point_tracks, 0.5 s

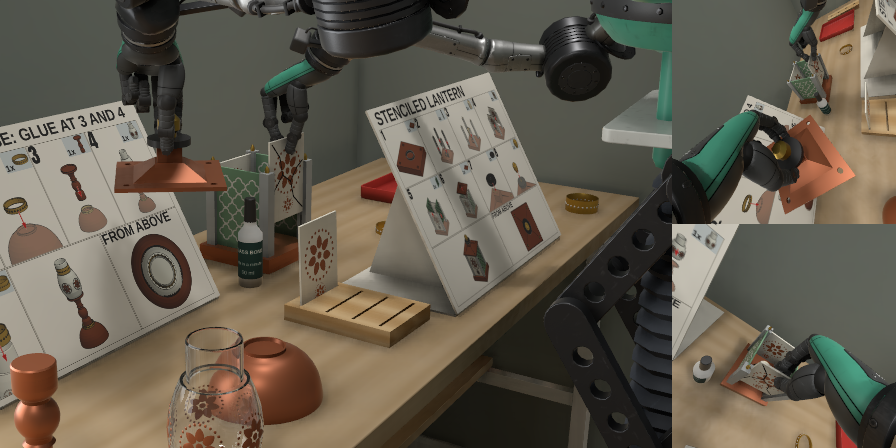R -76 -119 1511, -2 95 30, -84 -18 52, 0, tips 15 39 125, 24 51 126, 7 52 125, -10 42 56, -22 42 51. L -202 -104 1209, -2 95 30, 13 30 -94, 43, tips 15 -16 124, 23 -75 125, 6 -74 125, -10 -43 56, -22 -42 51. Camera 525, 2 -95 -30
0: (284.9, 63.0, 1.475)
1: (290.0, 144.3, 1.506)
2: (279.1, 142.4, 1.516)
3: (0.015, 0.039, 0.125)
4: (0.024, 0.051, 0.126)
5: (0.007, 0.052, 0.125)
6: (-0.010, 0.042, 0.056)
7: (-0.022, 0.042, 0.051)
10: (163.4, 34.5, 1.173)
11: (165.9, 141.7, 1.179)
12: (167.2, 130.2, 1.238)
13: (0.015, -0.016, 0.124)
14: (0.023, -0.075, 0.125)
15: (0.006, -0.074, 0.125)
16: (-0.010, -0.043, 0.056)
17: (-0.022, -0.042, 0.051)

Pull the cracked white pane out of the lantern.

0: (285.1, 46.0, 1.467)
1: (290.3, 128.1, 1.498)
2: (279.4, 126.4, 1.508)
3: (0.018, 0.060, 0.116)
4: (0.021, 0.041, 0.122)
5: (0.005, 0.042, 0.120)
6: (-0.011, 0.043, 0.056)
7: (-0.022, 0.042, 0.050)
10: (163.5, 33.9, 1.172)
11: (166.2, 139.7, 1.185)
12: (167.1, 130.9, 1.231)
13: (0.016, -0.043, 0.118)
14: (0.022, -0.062, 0.123)
15: (0.006, -0.060, 0.120)
17: (-0.021, -0.041, 0.051)
